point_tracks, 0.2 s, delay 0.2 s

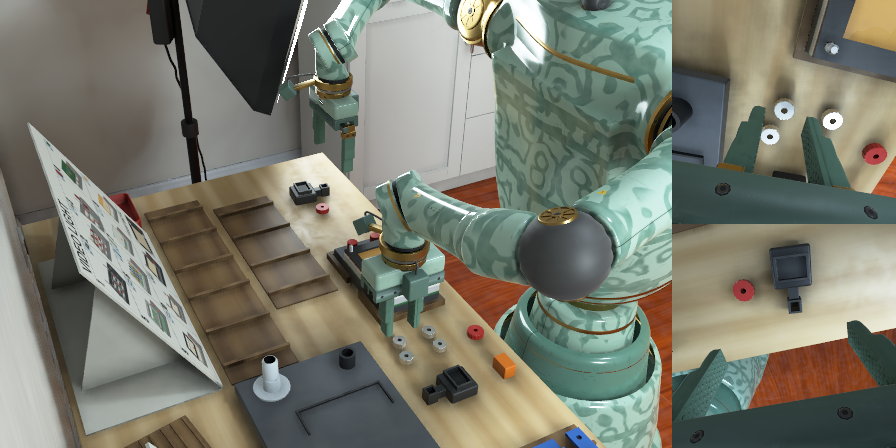R -6 -137 1471, -1 82 57, -44 -51 74, 108. L 95 145 1157, 1 83 56, 90 -25 36, 34. Base. Camera 825, -1 -82 -57
0: (332.2, 91.4, 1.403)
1: (347.3, 165.6, 1.424)
2: (317.5, 135.3, 1.518)
10: (402.8, 256.3, 1.089)
11: (415.0, 315.9, 1.166)
12: (383.1, 326.7, 1.147)
base: (0.000, 0.000, 0.000)

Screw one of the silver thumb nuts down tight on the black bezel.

10: (402.6, 268.5, 1.101)
11: (414.7, 326.7, 1.179)
12: (383.2, 337.6, 1.160)
